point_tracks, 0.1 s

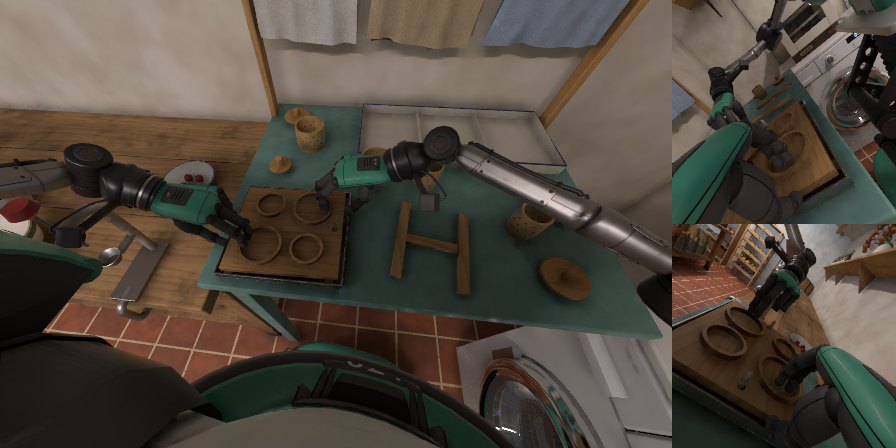R 2 -38 496, -33 50 80, -94 -26 -22, 35, tips 15 23 124, 24 72 126, 6 73 126, -10 43 56, -22 41 51. L -198 30 457, 35 55 75, -93 12 35, 35, tips 16 -23 124, 23 -72 125, 7 -73 126, -10 -43 56, -22 -42 51. Base. Head 14 52. Camera 433, -2 -55 -83
0: (360.2, 164.6, 0.400)
1: (348.4, 208.5, 0.502)
2: (323.6, 201.0, 0.490)
3: (0.015, 0.023, 0.124)
4: (0.024, 0.072, 0.126)
5: (0.006, 0.073, 0.126)
6: (-0.010, 0.043, 0.056)
7: (-0.022, 0.041, 0.051)
10: (178.0, 199.1, 0.366)
11: (220.5, 240.0, 0.466)
12: (242.8, 237.2, 0.447)
13: (0.016, -0.023, 0.124)
14: (0.023, -0.072, 0.125)
15: (0.007, -0.073, 0.126)
16: (-0.010, -0.043, 0.056)
17: (-0.022, -0.042, 0.051)
base: (0.000, 0.000, 0.000)
head: (0.250, 0.900)

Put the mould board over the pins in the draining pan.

0: (360.2, 164.7, 0.401)
1: (350.2, 209.1, 0.504)
2: (321.9, 200.6, 0.490)
3: (0.015, 0.015, 0.124)
7: (-0.021, 0.041, 0.051)
10: (177.5, 199.0, 0.366)
11: (218.7, 240.1, 0.468)
12: (243.8, 236.9, 0.446)
13: (0.015, -0.017, 0.124)
head: (0.249, 0.900)
